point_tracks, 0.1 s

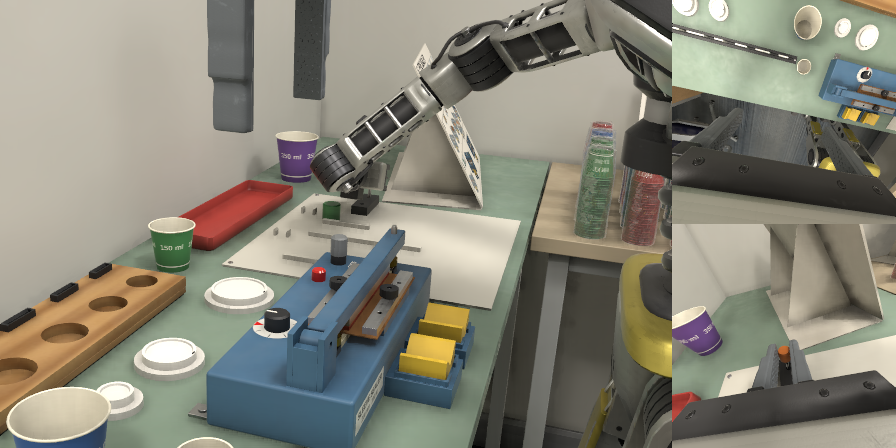R 63 -88 1455, 32 1 95, 94 14 -32, 16. L -37 -80 477, -4 95 32, 31 -29 90, 110. Base. Camera 1261, 4 -95 -32
0: (349.4, 171.4, 1.342)
1: (359.6, 174.7, 1.461)
2: (378.3, 177.1, 1.450)
10: (278.2, -122.4, 0.438)
11: (310.8, 78.6, 0.536)
12: (228.6, 109.6, 0.418)
base: (0.000, 0.000, 0.000)

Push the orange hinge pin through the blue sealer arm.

0: (349.4, 170.3, 1.340)
1: (363.6, 174.2, 1.457)
2: (374.1, 175.5, 1.451)
